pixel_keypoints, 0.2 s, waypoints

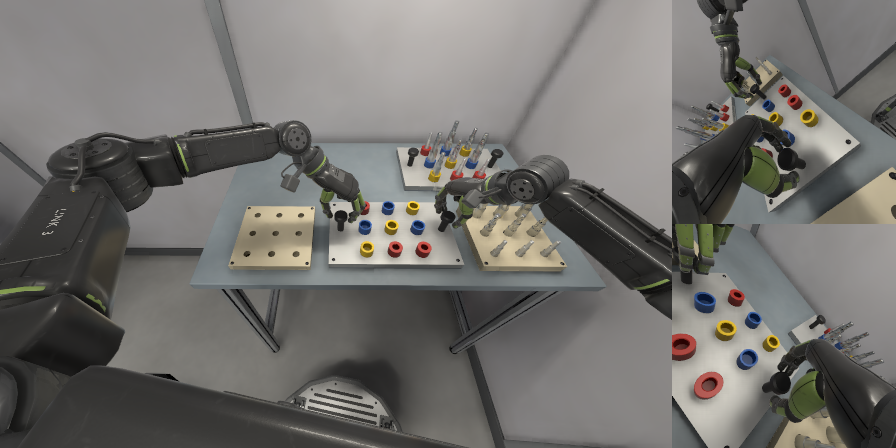R 283 -20 621, 1 64 77, -36 -72 60, 38, tips 14 20 124, 23 73 125, 6 73 125, -10 41 60, -22 40 54. L 12 -23 621, 0 64 77, -99 -10 8, 38, tips 16 -20 124, 24 -72 125, 6 -73 125, -10 -42 57, -22 -40 52. Base. Camera 550, 0 -63 -77

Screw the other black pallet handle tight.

R631431500622498502601476498t501501500i500501500m500500500r500499505l500500503 L504430501493487492515482510t500500500m500499500r500501503l501501504 B500500500
